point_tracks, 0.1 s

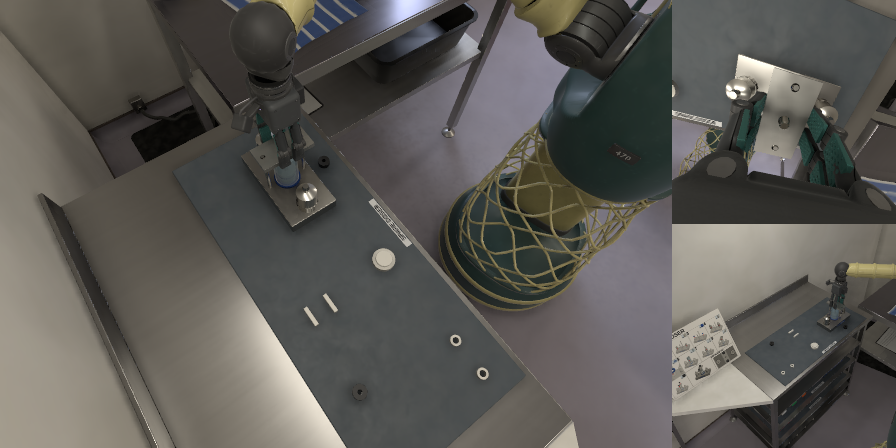R -101 -149 733, -2 43 90, -58 -74 34, 53. Camera 755, 2 -43 -90
0: (272.7, 97.0, 0.624)
1: (291.3, 156.7, 0.720)
2: (270.5, 130.2, 0.745)

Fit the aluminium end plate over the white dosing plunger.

0: (272.6, 99.4, 0.629)
1: (289.7, 156.5, 0.727)
2: (271.9, 133.7, 0.749)
